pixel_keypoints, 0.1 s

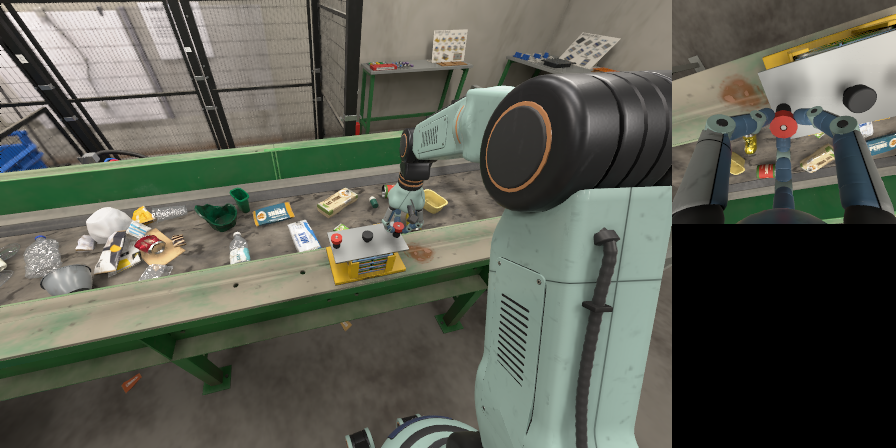R 181 7 702, -1 70 71, -84 -39 38, 25, tips 0 -20 145, 17 11 145, -18 10 146. Base. Camera 639, 0 -70 -71

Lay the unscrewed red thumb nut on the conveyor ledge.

R570453498566503510556502488t500514494i482488490m520490489 B500500500
